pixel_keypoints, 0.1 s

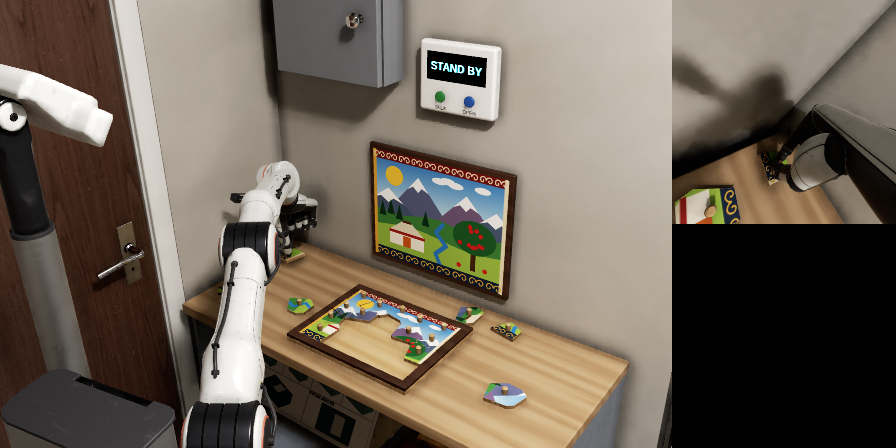R -125 58 1947, 5 87 49, 13 -49 86, 0, tips 21 51 177, 23 79 179, 9 62 95, -14 58 84, -30 57 76. Base. Camera 952, -5 -89 -45

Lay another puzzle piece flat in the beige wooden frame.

R449464495t501509498i502492498m500501497r499501498l500501498
